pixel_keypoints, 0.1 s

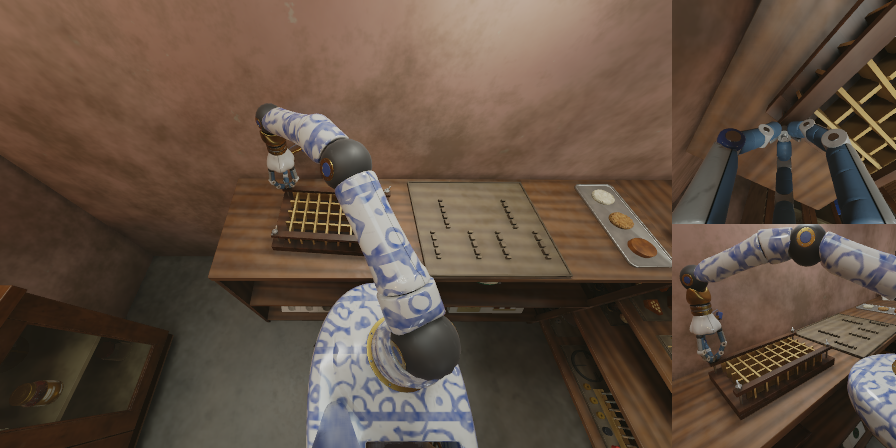R -178 -146 844, 0 54 84, 11 83 -54, 11, tips 0 -12 146, 11 6 146, -13 8 146. Base. Head 0 57. Camera 728, 0 -54 -84

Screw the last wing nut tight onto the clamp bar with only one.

R444400501452435497449442505t499512494i484491490m516490491 E500500
